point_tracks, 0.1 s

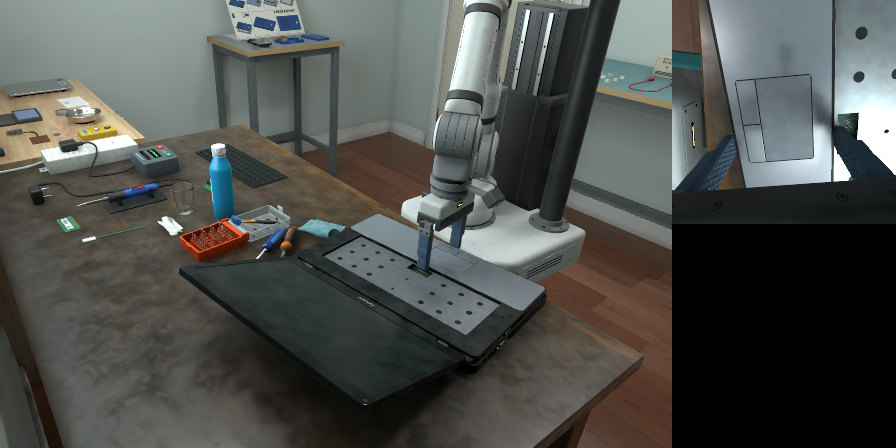R 192 51 956, -3 87 48, -69 33 -65, 96. Base. Camera 546, 2 -87 -49
0: (447.9, 192.2, 0.898)
1: (456.0, 239.7, 0.993)
2: (420.9, 262.9, 0.918)
base: (0.000, 0.000, 0.000)

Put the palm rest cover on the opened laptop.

0: (448.0, 192.7, 0.898)
1: (454.6, 241.6, 0.989)
2: (421.9, 262.2, 0.921)
